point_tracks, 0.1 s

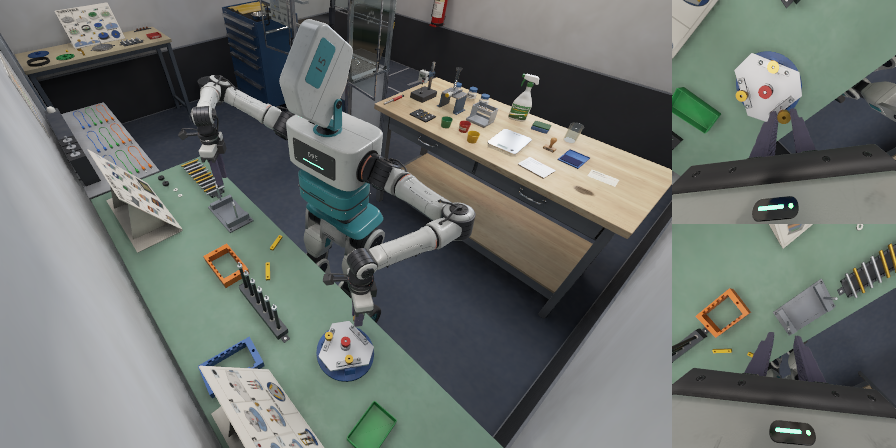R -438 -174 1336, 0 70 71, 4 -71 70, 37. L 64 281 1048, 0 71 71, -15 -70 70, 24. Base. Camera 1935, 0 -70 -71
0: (212.6, 150.9, 1.250)
1: (218.5, 182.2, 1.316)
2: (222.4, 173.0, 1.356)
10: (358.2, 294.1, 0.963)
11: (354.9, 310.2, 1.063)
12: (357.7, 323.2, 1.032)
base: (0.000, 0.000, 0.000)

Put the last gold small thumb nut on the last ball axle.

0: (213.1, 150.2, 1.251)
1: (218.8, 181.6, 1.316)
2: (222.8, 172.5, 1.356)
10: (358.0, 293.5, 0.963)
11: (355.4, 313.2, 1.054)
12: (356.7, 319.1, 1.040)
base: (0.010, 0.000, 0.012)
